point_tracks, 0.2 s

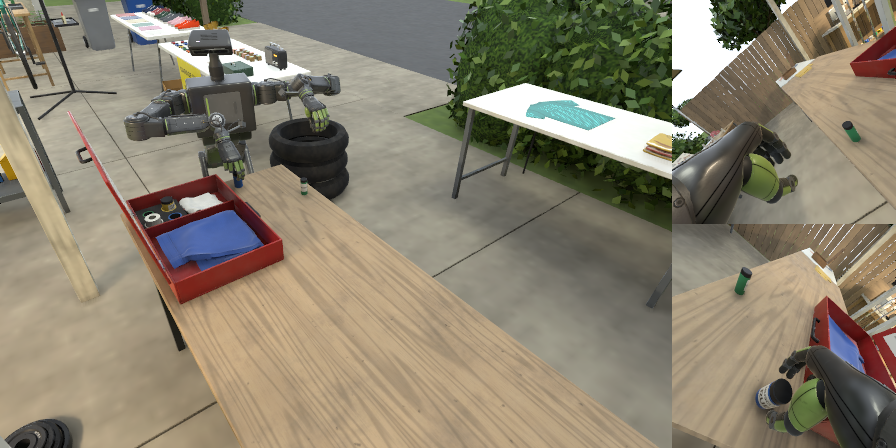R -416 -211 1719, 0 82 58, 56 48 -68, 57, tips 15 11 125, 24 83 126, 6 83 125, -10 40 66, -21 39 59. L -85 -407 1751, 17 94 31, -49 -19 85, 24, tips 15 -27 125, 21 -66 125, 4 -66 125, -12 -67 122, -28 -68 110. Base. Camera 890, 0 -81 -58
0: (231.7, 146.4, 1.650)
1: (232.3, 169.3, 1.745)
2: (239.5, 176.5, 1.694)
3: (0.015, 0.011, 0.125)
4: (0.024, 0.083, 0.126)
5: (0.006, 0.083, 0.125)
6: (-0.010, 0.040, 0.066)
7: (-0.021, 0.039, 0.059)
10: (309.7, 98.9, 1.714)
11: (312.8, 127.8, 1.770)
12: (317.4, 127.7, 1.732)
13: (0.015, -0.027, 0.125)
14: (0.021, -0.066, 0.125)
15: (0.004, -0.066, 0.125)
16: (-0.012, -0.067, 0.122)
17: (-0.028, -0.068, 0.110)
base: (0.000, 0.000, 0.000)

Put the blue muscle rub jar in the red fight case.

0: (231.6, 146.3, 1.650)
1: (232.7, 169.6, 1.742)
2: (239.0, 176.0, 1.696)
3: (0.015, 0.016, 0.125)
4: (0.024, 0.079, 0.126)
5: (0.006, 0.078, 0.125)
6: (-0.010, 0.040, 0.065)
7: (-0.022, 0.039, 0.058)
10: (309.8, 98.9, 1.714)
11: (312.8, 127.8, 1.770)
12: (317.5, 127.7, 1.732)
14: (0.021, -0.067, 0.125)
17: (-0.028, -0.069, 0.110)
